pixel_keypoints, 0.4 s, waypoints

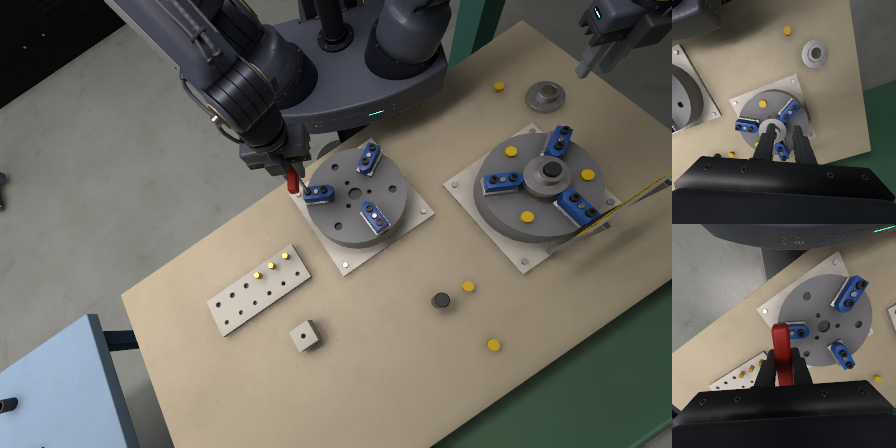R -84 -103 623, 19 29 94, 98 -13 -15, 20. L 409 -249 495, 18 29 94, 97 -18 -13, 24. Base. Camera 763, -19 -29 -94

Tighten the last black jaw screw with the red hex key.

R434373499453423496462419502 L815153502 B500500500
